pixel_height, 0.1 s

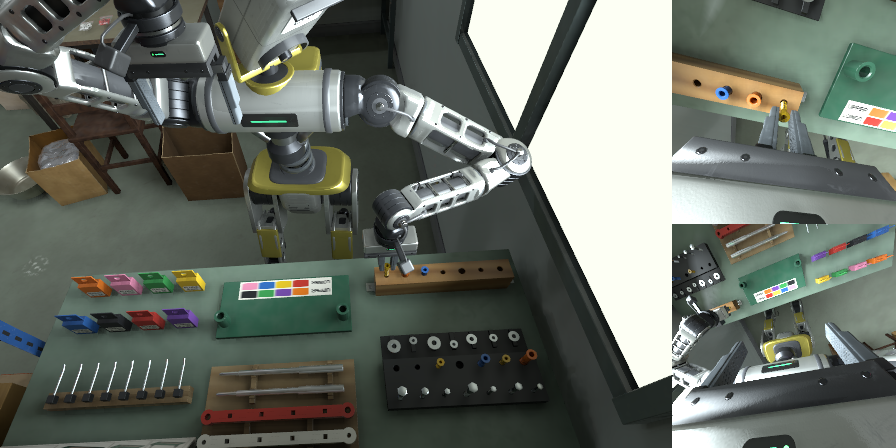R -228 337 456, 0 100 0, -100 0 7, 110. L 72 769 439, 0 100 0, -100 0 -4, 15. Base. Camera 881, -5 81 59, 100 6 0

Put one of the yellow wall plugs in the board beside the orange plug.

R195113544 L386265107500500500485 B500500500
